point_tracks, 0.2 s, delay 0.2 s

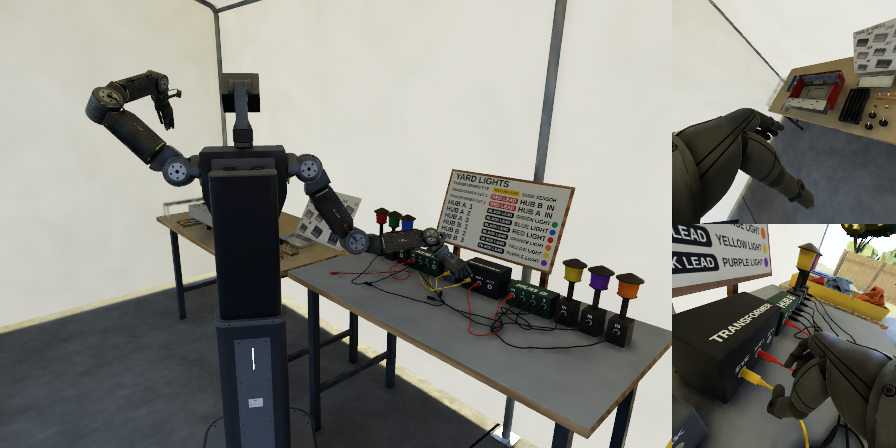R 480 201 1722, 34 80 50, 66 17 -73, 15, tips 14 20 91, 14 59 91, 5 36 62, -8 34 56, -18 33 50. L -674 -391 1820, 0 96 28, 17 28 -95, 81, tips 13 10 103, 18 -89 104, 3 -90 105, -11 -90 102, -24 -88 86. Base. Camera 1570, 0 -96 -28
0: (454.0, 251.5, 1.662)
1: (456.5, 274.3, 1.734)
2: (464.4, 276.7, 1.709)
3: (0.014, 0.020, 0.091)
4: (0.014, 0.059, 0.091)
5: (0.005, 0.036, 0.062)
6: (-0.008, 0.034, 0.056)
7: (-0.018, 0.033, 0.050)
10: (165.2, 95.4, 1.786)
11: (166.0, 127.2, 1.772)
12: (170.6, 125.4, 1.867)
13: (0.013, 0.010, 0.103)
14: (0.018, -0.089, 0.104)
15: (0.003, -0.090, 0.105)
16: (-0.011, -0.090, 0.102)
17: (-0.024, -0.088, 0.086)
base: (0.000, 0.000, 0.000)

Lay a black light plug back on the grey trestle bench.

0: (453.6, 252.1, 1.630)
1: (451.9, 273.9, 1.712)
2: (461.0, 275.8, 1.693)
5: (0.005, 0.037, 0.062)
7: (-0.017, 0.033, 0.050)
10: (165.1, 95.4, 1.785)
11: (165.9, 127.2, 1.771)
12: (170.5, 125.4, 1.867)
